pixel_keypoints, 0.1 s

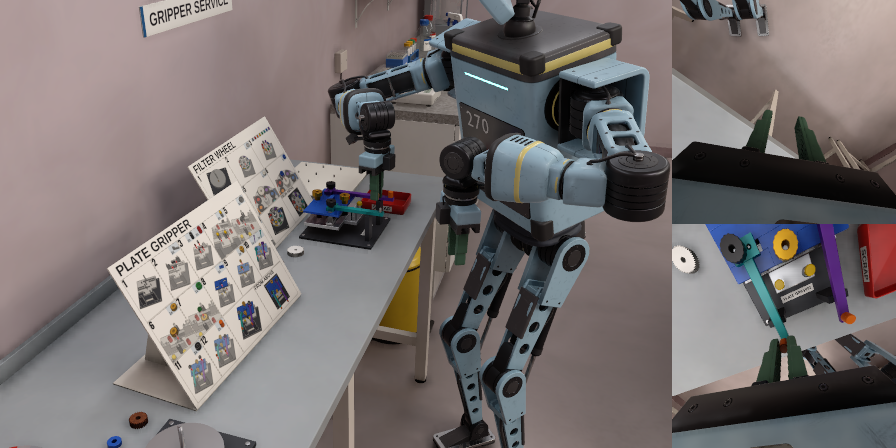R 104 -77 1709, 1 90 44, 50 -38 78, 10. L 246 61 1350, 2 90 44, 16 43 -89, 33. Base. Camera 828, -1 -90 -44

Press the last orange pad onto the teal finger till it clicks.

R541390499538457502542453497 L622463500 B500500500
